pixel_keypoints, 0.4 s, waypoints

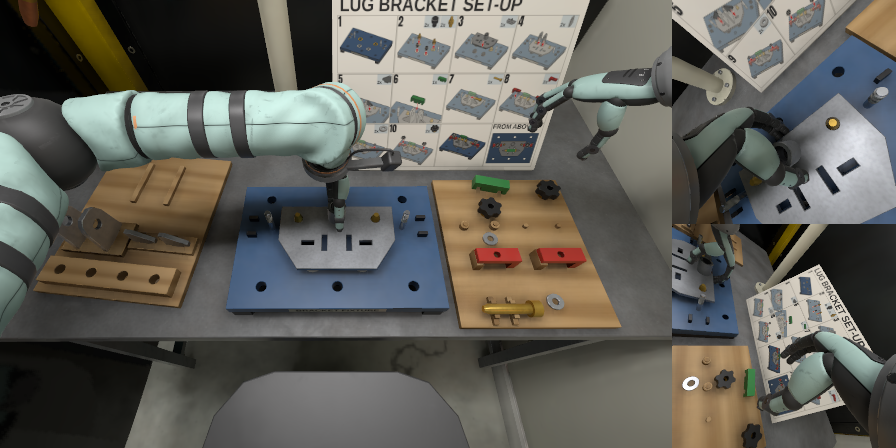R 315 -121 436, 1 51 86, -64 -66 39, 60, tips 13 3 104, 18 76 105, 3 76 105. L 3 -17 521, 6 84 54, 9 53 -84, 55, tips 12 -6 104, 20 -74 105, 6 -73 105. Base. Head 0 50. Camera 510, 0 -50 -86

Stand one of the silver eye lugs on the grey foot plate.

R789246500747392502697349498t500500500i500500500m500500500 L495345427504482416498442454t500509500i500491500m500491500 B500500500
